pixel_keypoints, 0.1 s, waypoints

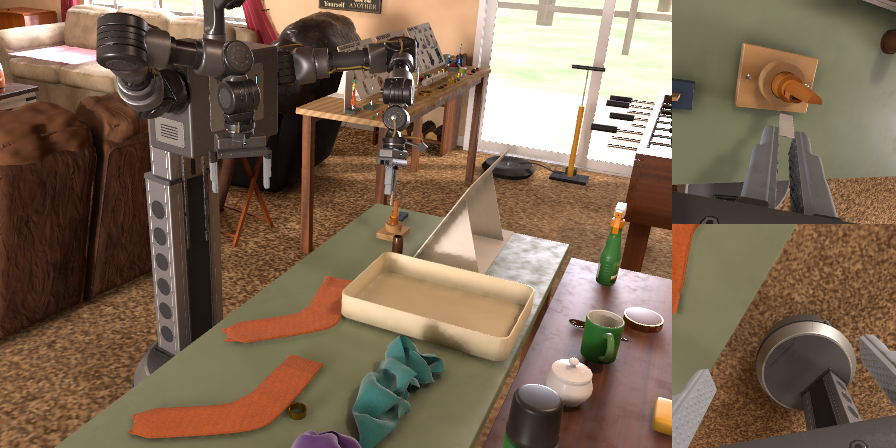R -221 -92 1605, -3 92 39, -95 10 -31, 110. L 157 -98 2007, -9 99 8, -46 3 -89, 10. Base. Camera 819, 3 -92 -39

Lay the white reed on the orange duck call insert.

R404366500 L555389496550452495553452491 B500500500
